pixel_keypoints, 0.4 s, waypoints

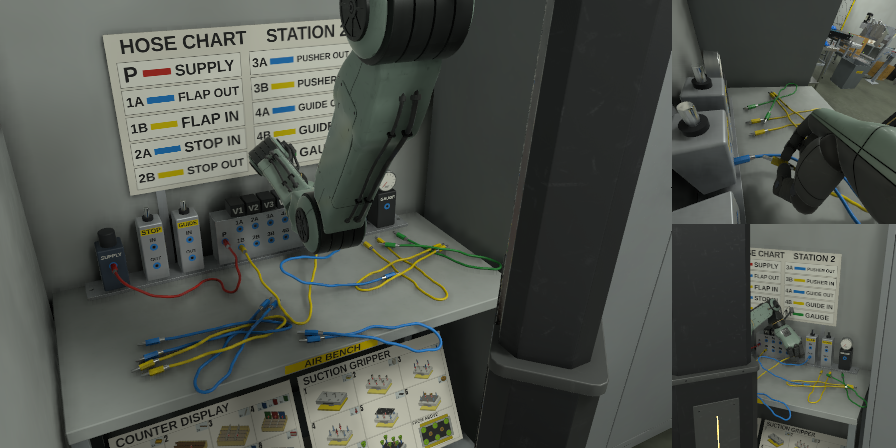R -20 23 1394, -1 67 74, 96 20 -17, 0, tips 21 43 129, 25 67 132, 8 55 75, -14 52 67. Base. Camera 733, 0 -89 -46

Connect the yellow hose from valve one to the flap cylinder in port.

R505450508495506500503504506t505529481i506473479m500499501r500500500 B500500500
